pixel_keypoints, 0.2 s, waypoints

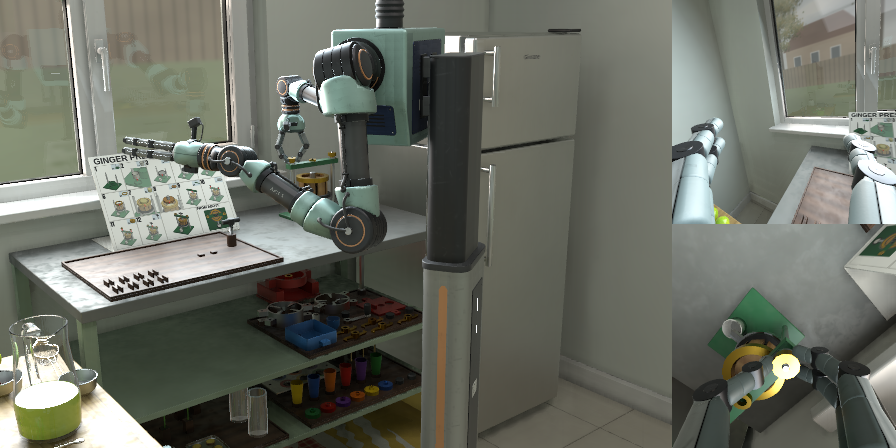R -145 -219 2527, 1 97 26, -99 -2 11, 19, tips 0 -18 144, 12 17 146, -12 19 146. L -429 -177 1755, -91 -18 37, 39 -7 92, 126, tips 0 75 145, 12 -74 147, -12 -74 147. Base. Camera 650, -1 -97 -26

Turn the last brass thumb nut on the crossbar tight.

R455346499458400497453399501t500528485i500480491m500476490 L358395500i500500500m500500500 B500500500
